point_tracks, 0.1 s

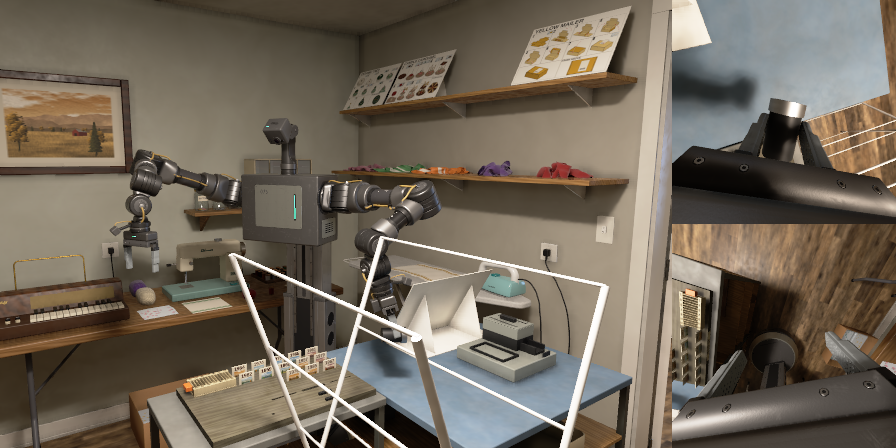R -650 144 1603, 0 99 14, -90 -6 43, 110. L 179 327 1458, 29 95 7, 8 5 -100, 43. Base. Camera 1502, 0 -99 -14
0: (139.1, 230.5, 1.586)
1: (155.5, 267.7, 1.575)
2: (127.3, 264.0, 1.631)
10: (382.7, 293.2, 1.449)
11: (395.9, 333.2, 1.427)
12: (391.7, 327.5, 1.489)
base: (0.000, 0.000, 0.000)

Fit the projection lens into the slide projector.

0: (139.1, 230.4, 1.587)
1: (155.5, 267.7, 1.575)
2: (127.3, 263.9, 1.631)
10: (401.8, 291.6, 1.461)
11: (413.3, 331.5, 1.437)
12: (411.4, 327.1, 1.489)
